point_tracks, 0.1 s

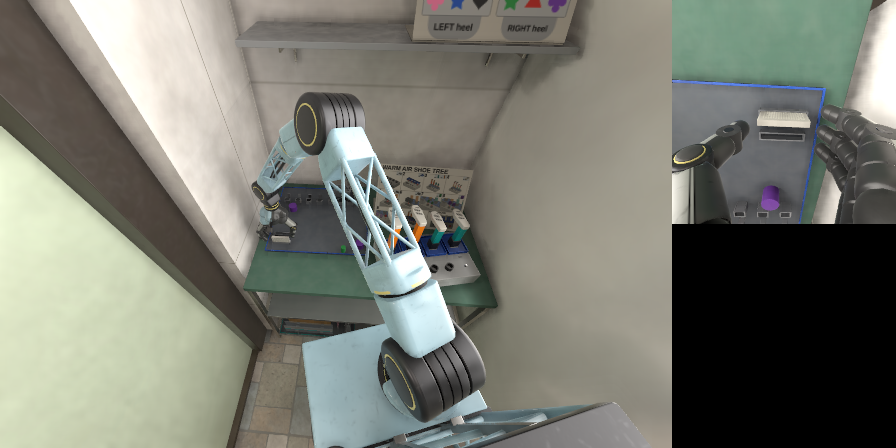R -259 41 1099, -2 64 77, -100 -5 2, 92, tips 0 -59 176, 30 57 178, 0 56 178, -30 57 178. Base. Camera 952, 0 -64 -77
0: (273.6, 214.6, 1.007)
1: (290.4, 232.8, 1.098)
2: (266.1, 231.4, 1.100)
3: (0.000, -0.059, 0.176)
4: (0.030, 0.057, 0.178)
5: (0.000, 0.056, 0.178)
6: (-0.030, 0.057, 0.178)
base: (0.000, 0.000, 0.000)

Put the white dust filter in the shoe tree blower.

0: (274.8, 216.8, 1.017)
1: (291.4, 234.7, 1.108)
2: (267.3, 233.4, 1.110)
